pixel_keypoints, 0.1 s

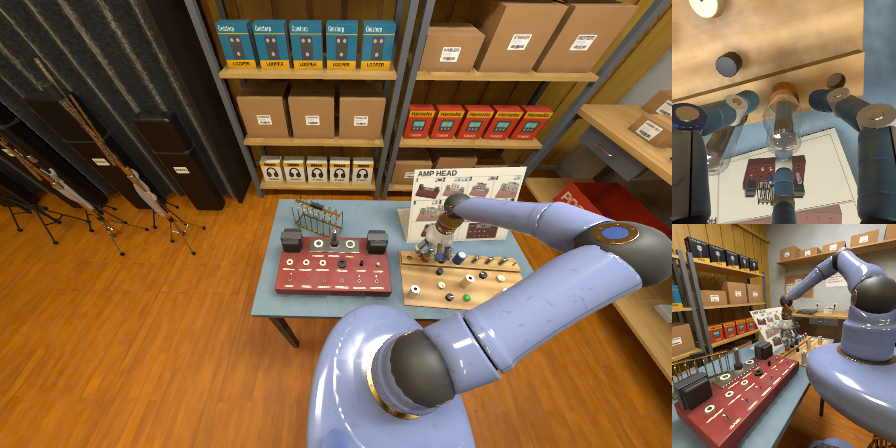R 346 105 830, 0 62 79, -64 -60 47, 51, tips 0 -33 146, 29 16 147, -29 17 147. Base. Head 0 52. Camera 792, 0 -61 -79

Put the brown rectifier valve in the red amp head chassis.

R603512500599549503585533497t500502500i497499500m503498500 B500500500
